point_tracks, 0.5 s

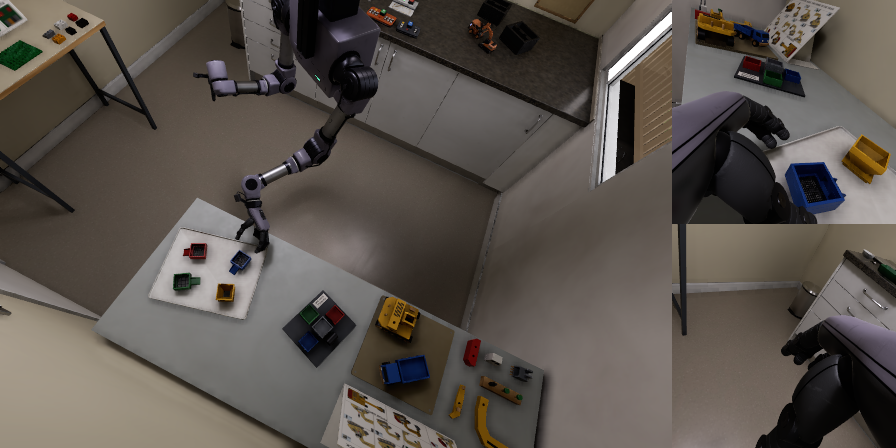R -569 -630 1501, -31 42 85, -14 -91 40, 96, tips 15 -12 123, 26 105 124, 5 106 125, -16 106 122, -40 102 103. L -334 74 1228, -50 85 17, -85 -52 10, 78, tips 15 0 125, 25 -93 125, 5 -94 125, -11 -40 67, -27 -38 60. Base. Camera 1252, 14 -42 -90
0: (212.5, 66.4, 1.399)
1: (212.8, 97.3, 1.478)
2: (213.0, 78.9, 1.524)
3: (0.015, -0.012, 0.123)
4: (0.026, 0.105, 0.124)
5: (0.005, 0.106, 0.125)
6: (-0.016, 0.106, 0.122)
7: (-0.040, 0.102, 0.103)
10: (262.0, 215.5, 1.207)
11: (237.0, 235.5, 1.233)
12: (258.0, 249.1, 1.223)
13: (0.015, 0.000, 0.125)
14: (0.025, -0.093, 0.125)
15: (0.005, -0.094, 0.125)
16: (-0.011, -0.040, 0.067)
17: (-0.027, -0.038, 0.060)
base: (0.000, 0.000, 0.000)

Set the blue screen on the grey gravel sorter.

0: (212.5, 66.4, 1.399)
1: (212.8, 97.3, 1.478)
2: (213.0, 79.0, 1.524)
10: (256.8, 226.5, 1.213)
11: (233.1, 246.9, 1.239)
12: (251.7, 259.1, 1.229)
13: (0.015, -0.007, 0.125)
14: (0.025, -0.087, 0.125)
15: (0.005, -0.088, 0.125)
